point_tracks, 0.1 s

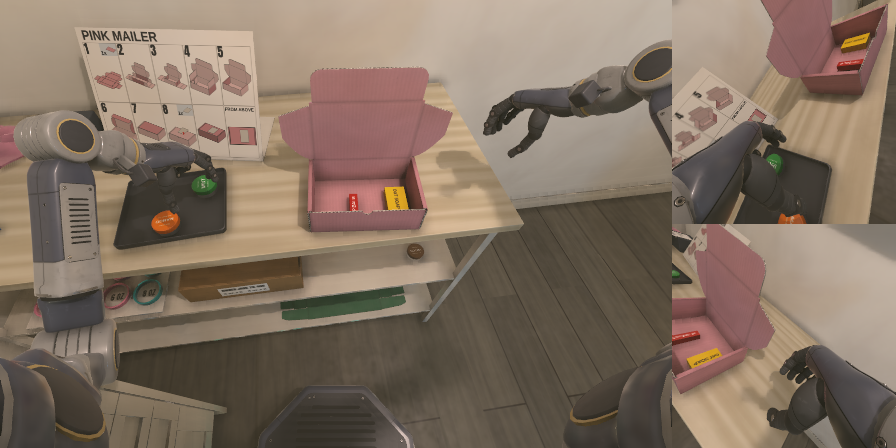R 336 -170 621, -21 56 80, -45 -78 43, 51, tips 15 14 124, 21 80 125, 4 80 125, -13 81 122, -28 83 109. L -291 -68 624, 0 57 82, -53 70 -48, 86, tips 15 4 124, 23 -97 126, 6 -97 126, -10 -41 66, -21 -39 60. Base. Head 0 55. Camera 594, 0 -57 -82
0: (546.1, 84.1, 0.525)
1: (513.5, 150.9, 0.605)
2: (489.3, 127.5, 0.636)
3: (0.015, 0.014, 0.124)
4: (0.021, 0.080, 0.125)
5: (0.004, 0.080, 0.125)
6: (-0.013, 0.081, 0.122)
7: (-0.028, 0.083, 0.109)
10: (164.9, 143.9, 0.525)
11: (171.7, 207.5, 0.598)
12: (210.8, 173.5, 0.649)
13: (0.015, 0.004, 0.124)
14: (0.023, -0.097, 0.126)
15: (0.006, -0.097, 0.126)
16: (-0.010, -0.041, 0.066)
17: (-0.021, -0.039, 0.060)
base: (0.000, 0.000, 0.000)
head: (0.002, 0.966)

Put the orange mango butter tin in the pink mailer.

3: (0.015, 0.013, 0.124)
4: (0.020, 0.081, 0.125)
5: (0.004, 0.079, 0.125)
6: (-0.013, 0.082, 0.122)
7: (-0.028, 0.084, 0.109)
10: (139.6, 148.2, 0.525)
11: (147.1, 209.8, 0.601)
12: (192.6, 178.4, 0.648)
17: (-0.021, -0.039, 0.059)
